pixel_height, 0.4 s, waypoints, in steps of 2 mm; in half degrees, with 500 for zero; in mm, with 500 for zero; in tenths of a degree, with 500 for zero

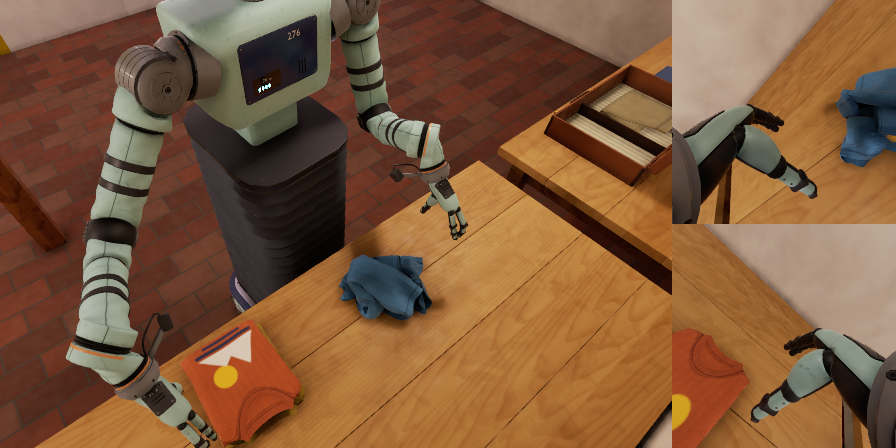R -235 759 202, 11 99 10, 66 0 -75, 81, tips 13 -10 103, 18 89 104, 3 90 105. L 239 792 632, 0 100 0, -66 0 75, 81, tips 13 10 103, 18 -89 104, 3 -90 105. Base. Camera 1713, 0 78 62, 100 0 0

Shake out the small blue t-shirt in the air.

R210379486522500475500t500500500 L426233447500500500500 B500500500
